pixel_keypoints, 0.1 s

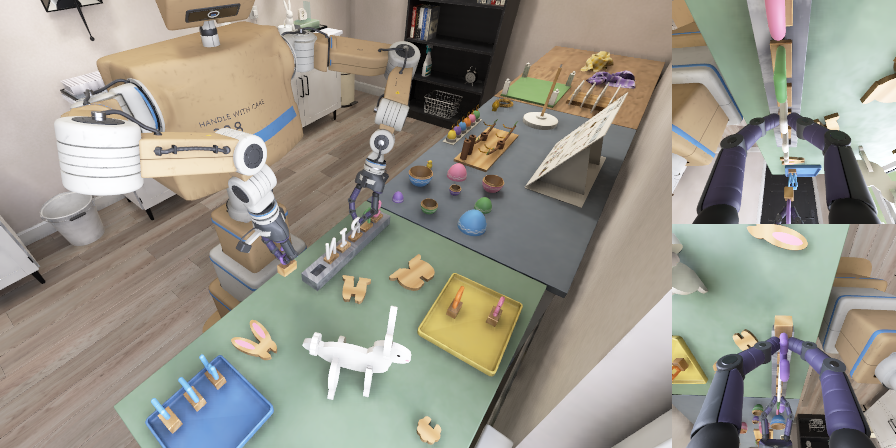R -125 77 823, 12 65 75, -78 -40 48, 5, tips 0 -11 146, 0 10 147. L 69 -19 1049, -25 89 39, 76 43 -48, 6, tips 0 11 146, 0 -12 147. Base. Camera 1547, -2 -75 -66

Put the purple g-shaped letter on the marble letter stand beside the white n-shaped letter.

R450479541464532538459527533t500505498i500493497 L533433500526493498517485502t500504500i500496500 B500500500
